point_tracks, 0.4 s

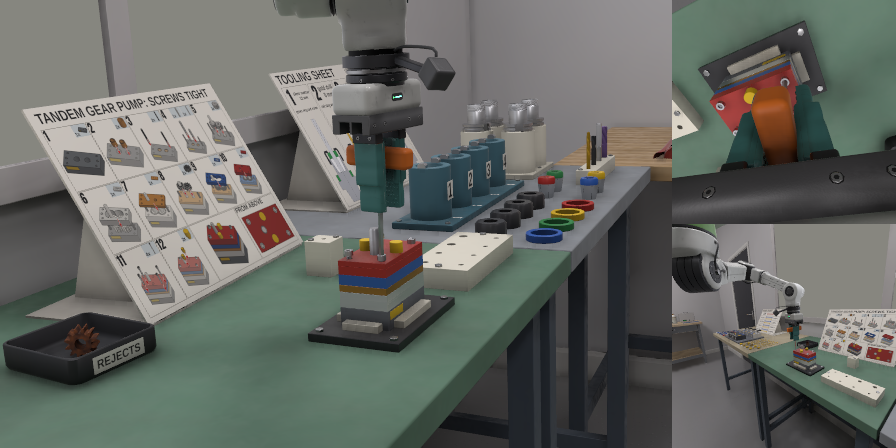R 50 -28 923, 6 98 21, -64 20 -74, 21. Base. Camera 1169, -6 -98 -21
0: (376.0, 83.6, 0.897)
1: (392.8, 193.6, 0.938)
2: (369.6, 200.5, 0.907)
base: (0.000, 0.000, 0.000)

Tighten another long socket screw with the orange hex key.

0: (372.0, 85.4, 0.896)
1: (387.2, 198.4, 0.921)
2: (368.5, 199.2, 0.923)
